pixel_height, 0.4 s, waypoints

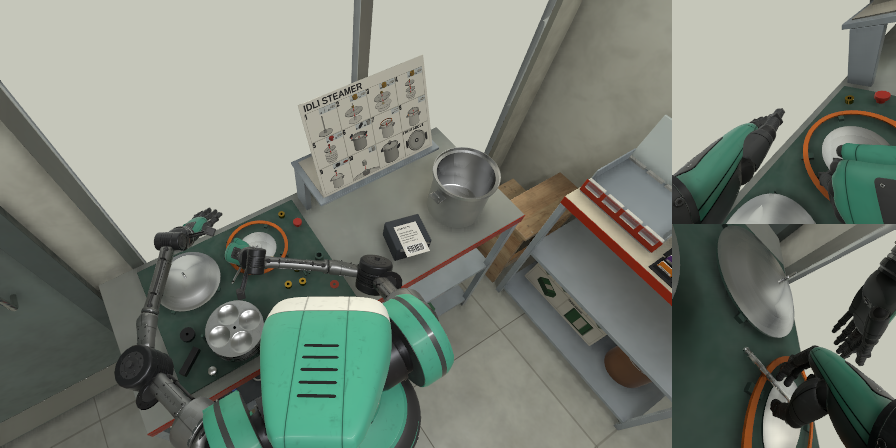R -293 1222 648, 15 90 41, -94 0 35, 26, tips 15 26 124, 24 67 126, 6 67 126, -10 40 66, -21 39 59. L -386 1165 686, 26 97 4, 11 1 -99, 28, tips 56 -104 74, 26 -140 101, 4 -154 102, -17 -145 98, -39 -120 89. Base. Camera 1252, 0 84 54, 100 0 0

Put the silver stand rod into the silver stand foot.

R244258028501500500493t500504500i500495500m500496500r500500500l500501499 L213239087500500500501t500500500i501497496m501501500r500500501l499498497
